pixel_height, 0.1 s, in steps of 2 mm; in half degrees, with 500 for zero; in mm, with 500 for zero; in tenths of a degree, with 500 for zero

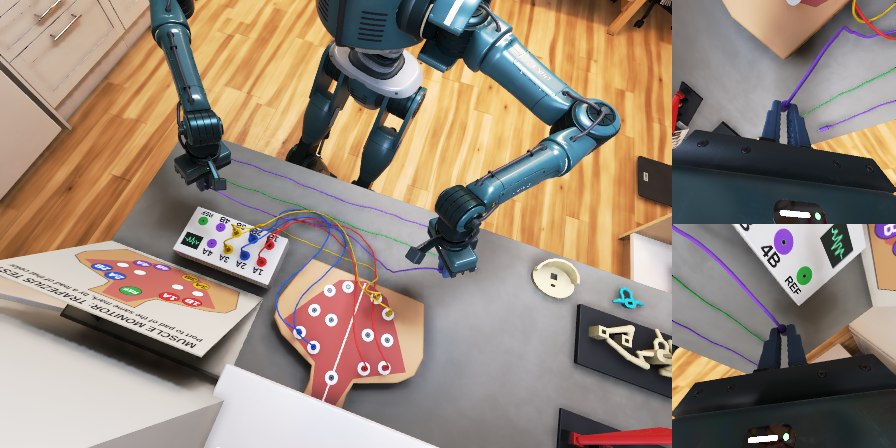R -274 739 416, -25 97 -4, -70 -21 -68, 10. L 280 686 198, 21 95 -22, -23 27 94, 10. Base. Camera 1632, 6 92 40, 100 -6 0

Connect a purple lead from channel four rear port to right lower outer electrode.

R202186450489507490490 L431267477496491516490 B500500500
